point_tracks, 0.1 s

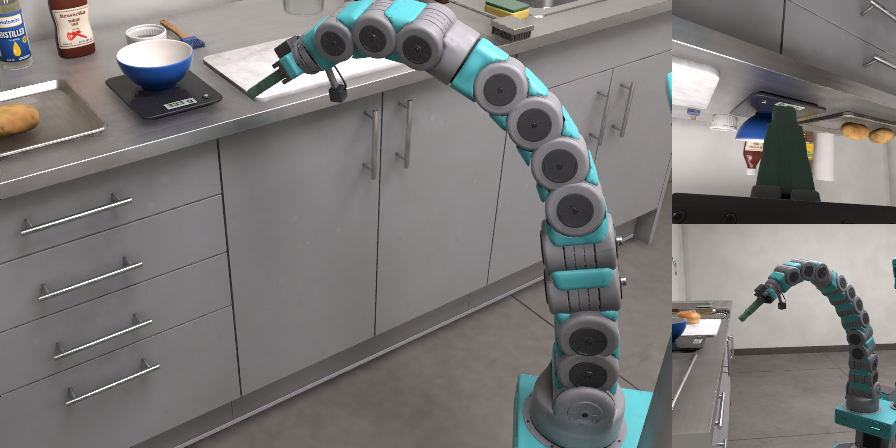R -143 -240 1440, -67 29 68, -52 47 -71, 0. Camera 1581, 0 -83 -55
0: (298.1, 60.9, 1.359)
1: (258.5, 87.5, 1.447)
2: (252.0, 91.4, 1.433)

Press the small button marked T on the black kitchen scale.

0: (279.5, 55.0, 1.393)
1: (241.6, 80.2, 1.482)
2: (235.0, 84.0, 1.468)
